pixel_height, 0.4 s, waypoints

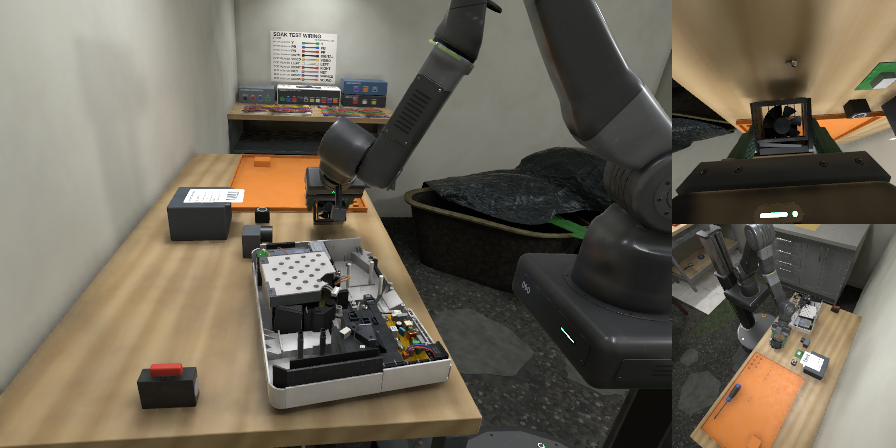R -2 319 810, -12 73 68, -99 0 -17, 67. Camera 379, 2 41 91, 100 -5 0

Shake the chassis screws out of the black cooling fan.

R312205059474523498461
